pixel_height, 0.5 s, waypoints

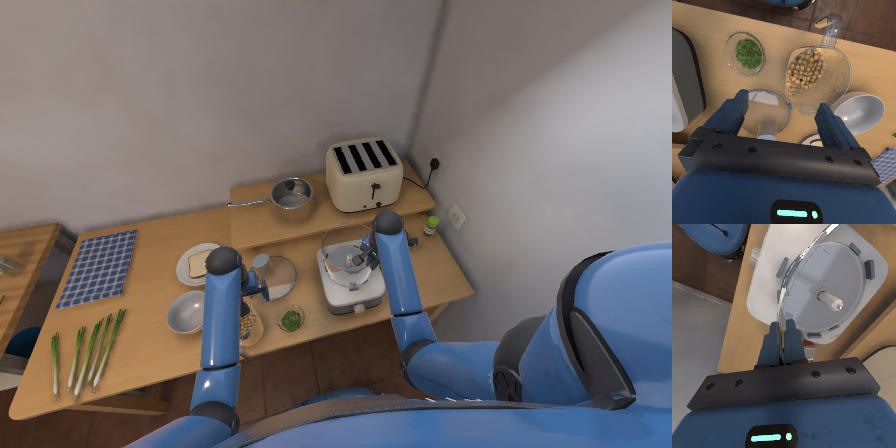R 116 755 419, -6 100 5, -77 -8 63, 9. L -261 764 304, 0 100 0, -97 0 -25, 94. Base. Camera 981, 0 79 61, 100 0 0

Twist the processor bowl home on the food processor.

R369265225500508501492 L247299218500500500500 B500500500
